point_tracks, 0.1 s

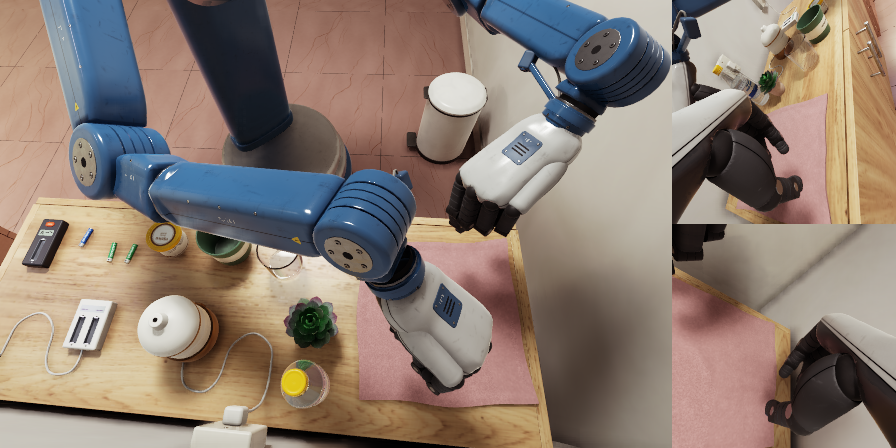R 131 178 515, -7 58 81, 89 41 -21, 22, tips 21 36 177, 21 97 178, 9 62 105, -14 57 94, -30 56 85. L 246 -13 602, 10 58 81, 88 -43 20, 22, tips 21 -36 177, 21 -97 178, 9 -62 106, -14 -57 94, -30 -55 85. Camera 671, -4 -44 -90
0: (449.4, 311.7, 0.418)
1: (408.7, 334.6, 0.519)
2: (435.2, 348.2, 0.510)
3: (0.021, 0.036, 0.177)
4: (0.021, 0.097, 0.178)
5: (0.009, 0.062, 0.105)
6: (-0.014, 0.057, 0.094)
7: (-0.030, 0.056, 0.085)
10: (493.6, 167.0, 0.505)
11: (484.5, 210.7, 0.606)
12: (465.4, 220.9, 0.598)
13: (0.021, -0.036, 0.177)
14: (0.021, -0.097, 0.178)
15: (0.009, -0.062, 0.106)
16: (-0.014, -0.057, 0.094)
17: (-0.030, -0.055, 0.085)

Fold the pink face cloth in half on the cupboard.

0: (461.4, 318.0, 0.441)
1: (421.1, 345.6, 0.537)
2: (447.5, 357.2, 0.528)
5: (0.009, 0.062, 0.106)
6: (-0.014, 0.058, 0.094)
10: (484.5, 180.0, 0.520)
11: (478.7, 222.2, 0.619)
12: (457.8, 230.0, 0.614)
13: (0.021, -0.036, 0.176)
16: (-0.014, -0.057, 0.095)
17: (-0.030, -0.055, 0.084)
